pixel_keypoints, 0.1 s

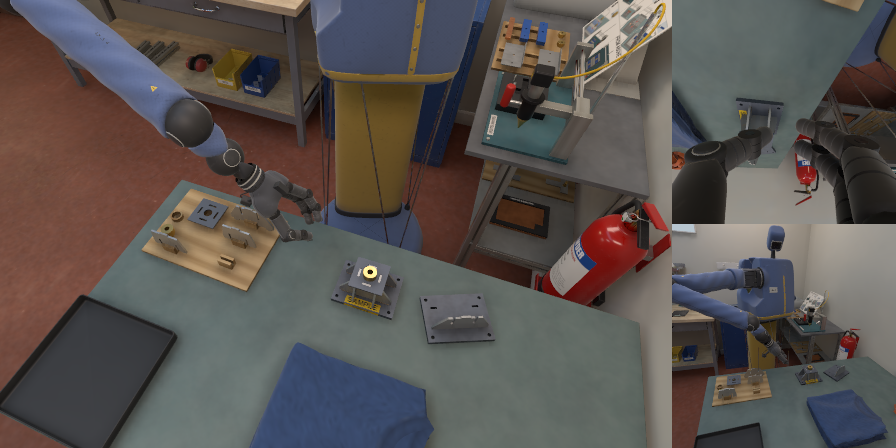R -67 4 969, 61 53 59, 22 -82 52, 28, tips 0 -26 177, 15 24 178, -15 24 178. Camera 941, 0 -58 -81

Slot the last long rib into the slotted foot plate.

R420445519451502515458475518t500500500i500500500m500500500
